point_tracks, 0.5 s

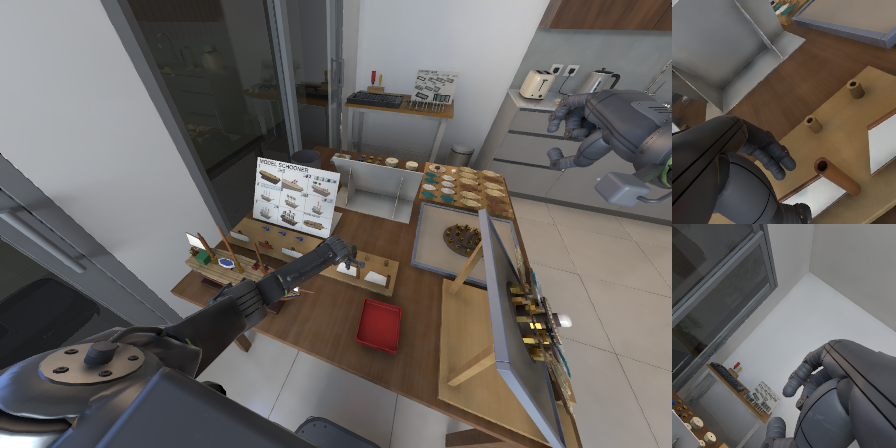R 299 -115 314, 1 2 100, 1 -100 2, 11, tips 14 22 91, 15 56 91, 6 36 62, -8 33 56, -18 33 50. L 53 145 835, 3 73 68, -36 64 -68, 30, tips 13 -18 105, 20 -61 106, 6 -60 106, -8 -34 55, -18 -33 50. Base. Camera 1516, 0 -72 -69
0: (678.2, 88.2, 0.194)
1: (548.1, 152.4, 0.314)
2: (547.9, 130.3, 0.315)
3: (0.014, 0.022, 0.091)
4: (0.015, 0.056, 0.091)
5: (0.006, 0.036, 0.062)
6: (-0.008, 0.033, 0.056)
7: (-0.018, 0.033, 0.050)
10: (349.5, 240.1, 0.753)
11: (347.0, 267.2, 0.818)
12: (351.2, 257.0, 0.851)
13: (0.013, -0.018, 0.105)
14: (0.020, -0.061, 0.106)
15: (0.006, -0.060, 0.106)
16: (-0.008, -0.034, 0.055)
17: (-0.018, -0.033, 0.050)
base: (0.000, 0.000, 0.000)

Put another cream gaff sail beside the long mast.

0: (678.1, 88.1, 0.194)
1: (548.0, 152.6, 0.314)
2: (547.8, 130.1, 0.314)
6: (-0.008, 0.034, 0.055)
7: (-0.017, 0.033, 0.050)
10: (349.9, 245.0, 0.769)
11: (347.4, 271.2, 0.834)
12: (351.5, 261.0, 0.868)
17: (-0.017, -0.032, 0.050)
